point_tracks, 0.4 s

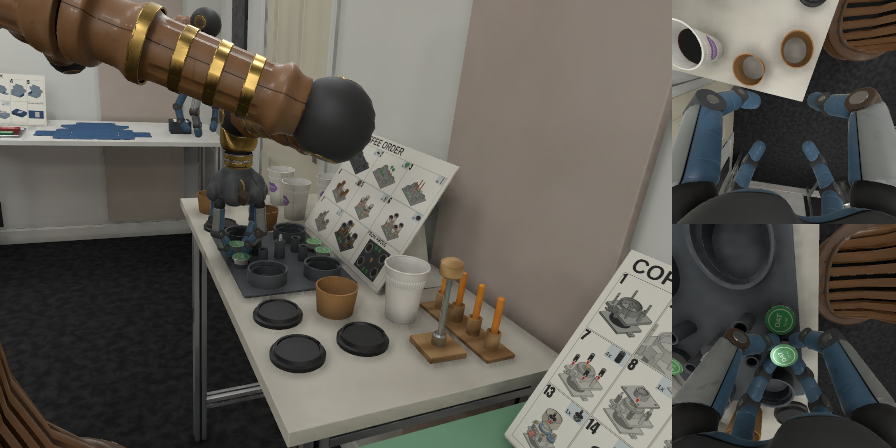R -219 48 1083, -8 94 33, -88 -23 43, 26, tips 0 -23 179, 23 0 178, 0 23 177, -23 -1 179. L -375 -276 1419, -9 94 32, -11 31 -94, 96, tips 0 58 179, 58 0 179, 0 -57 179, -57 0 179. Base. Camera 453, 9 -94 -33
0: (236.9, 192.6, 1.044)
1: (244.2, 247.6, 1.073)
2: (227.7, 242.4, 1.093)
3: (0.000, -0.023, 0.179)
4: (0.023, 0.000, 0.178)
5: (0.000, 0.023, 0.177)
6: (-0.023, -0.001, 0.179)
10: (205.1, 84.4, 1.380)
11: (197.6, 130.0, 1.365)
12: (212.0, 124.9, 1.474)
13: (0.000, 0.058, 0.179)
14: (0.058, 0.000, 0.179)
15: (0.000, -0.057, 0.179)
16: (-0.057, 0.000, 0.179)
base: (0.000, 0.000, 0.000)

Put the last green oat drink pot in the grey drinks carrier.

0: (236.7, 193.2, 1.045)
1: (247.9, 249.2, 1.069)
2: (224.0, 241.8, 1.098)
3: (0.000, -0.034, 0.179)
4: (0.032, 0.000, 0.179)
5: (0.000, 0.036, 0.179)
6: (-0.033, -0.001, 0.179)
10: (205.2, 84.4, 1.380)
11: (197.6, 130.1, 1.365)
12: (212.1, 124.9, 1.474)
13: (0.000, 0.058, 0.178)
